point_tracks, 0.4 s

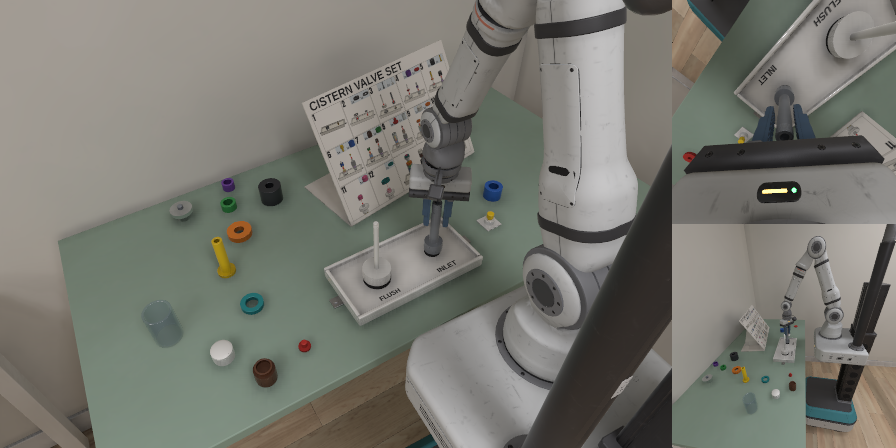R 201 -10 1003, 7 71 70, -98 -8 17, 27. Base. Camera 1627, -7 -71 -70
0: (439.9, 171.4, 0.919)
1: (446.8, 219.1, 0.999)
2: (423.3, 217.3, 1.007)
base: (0.000, 0.000, 0.000)

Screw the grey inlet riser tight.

0: (439.8, 171.5, 0.919)
1: (446.4, 216.8, 1.004)
2: (423.6, 219.6, 1.003)
